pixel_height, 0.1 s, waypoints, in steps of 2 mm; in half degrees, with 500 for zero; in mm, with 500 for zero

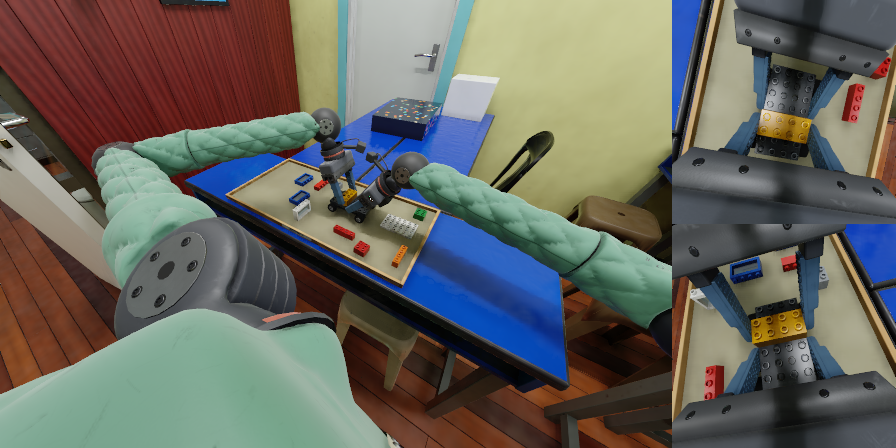R 61 428 555, -56 75 37, 55 0 84, 63. L 34 409 573, 31 93 -21, -55 0 -83, 63. Camera 1217, 0 68 73, 100 0 0

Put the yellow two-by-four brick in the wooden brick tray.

R355202394500501500490 L346193406496500493490
